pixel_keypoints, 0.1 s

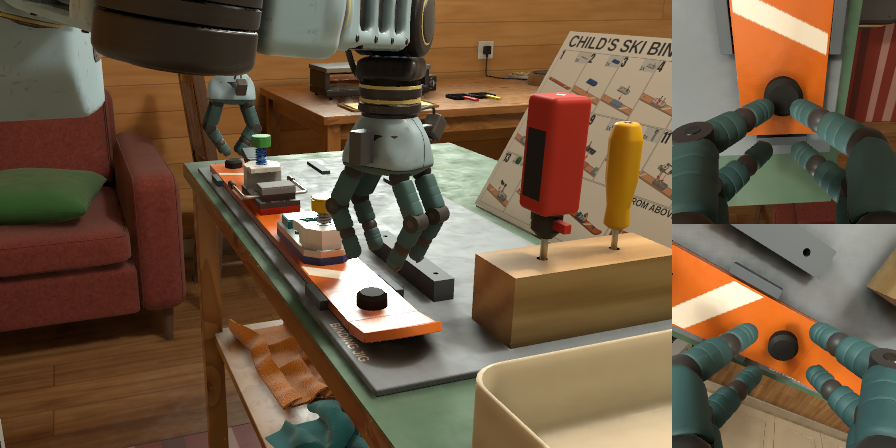R 50 23 734, -1 96 28, 77 19 -61, 36, tips 19 -26 131, 19 26 131, -19 25 131, -19 -25 131. L -192 -141 1330, -3 97 23, -94 5 -34, 10, tips 18 12 131, 19 -15 131, -19 -17 131, -19 14 131. Base. Camera 1140, 0 -95 -30

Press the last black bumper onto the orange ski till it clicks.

R552356500524523502572542498t500500500i500500500m500501500r500499500 L395284500389384501401384499t500495500i500504500m500505500r500495500 B500500500
